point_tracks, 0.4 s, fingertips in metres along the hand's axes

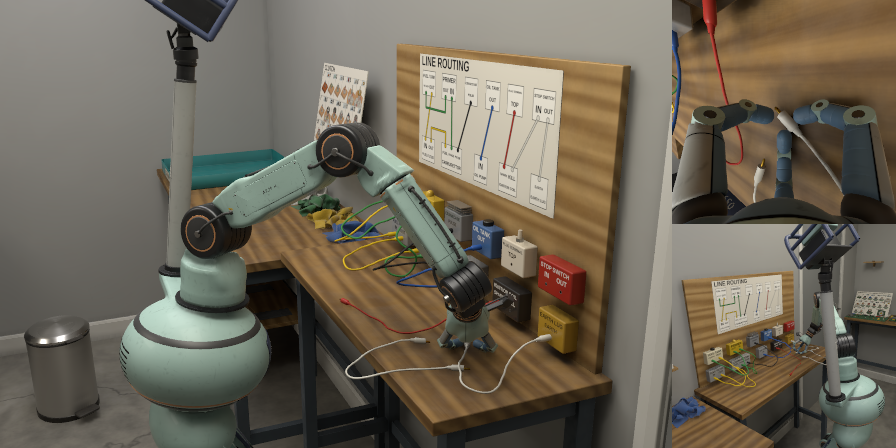R 288 251 1543, 18 53 83, -17 84 -51, 25, tips 0 -21 133, 18 10 132, -17 10 132. Base. Camera 714, -2 -96 -29
0: (466.3, 315.2, 1.444)
1: (468.4, 329.3, 1.554)
2: (466.9, 348.5, 1.531)
3 thumb: (0.000, -0.021, 0.133)
4 index: (0.018, 0.010, 0.132)
5 middle: (-0.017, 0.010, 0.132)
base: (0.000, 0.000, 0.000)

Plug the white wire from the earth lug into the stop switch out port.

0: (465.4, 318.0, 1.444)
1: (467.9, 331.4, 1.555)
2: (466.1, 350.8, 1.533)
3 thumb: (0.000, -0.020, 0.132)
5 middle: (-0.017, 0.011, 0.132)
